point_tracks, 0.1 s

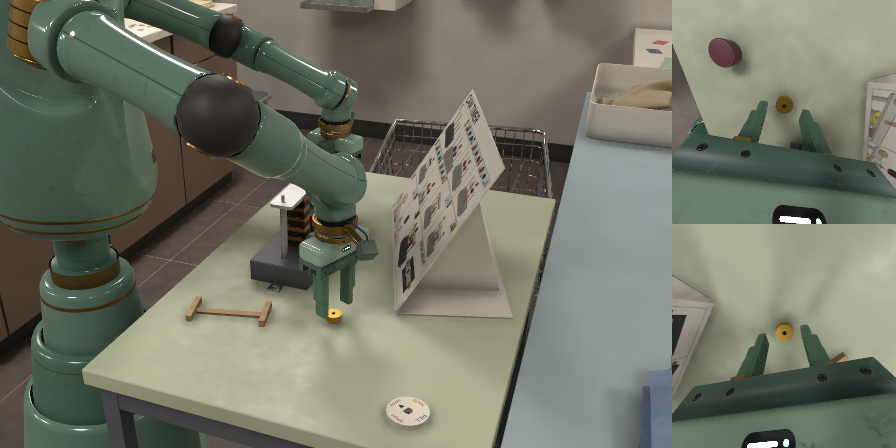R -3 125 1162, -1 90 44, -69 32 -66, 46. L -2 -78 1559, -1 89 45, 84 25 -49, 46. Base. Camera 662, 0 -90 -44
0: (334.0, 234.4, 1.109)
1: (347.3, 293.4, 1.183)
2: (319.0, 309.3, 1.140)
10: (334.3, 133.4, 1.506)
11: (346.8, 190.0, 1.543)
12: (321.3, 183.2, 1.575)
base: (0.000, 0.000, 0.000)

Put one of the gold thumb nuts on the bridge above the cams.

0: (334.1, 234.4, 1.109)
1: (347.3, 293.4, 1.183)
2: (319.0, 309.3, 1.140)
10: (334.1, 136.1, 1.508)
11: (346.7, 192.6, 1.545)
12: (321.2, 185.7, 1.577)
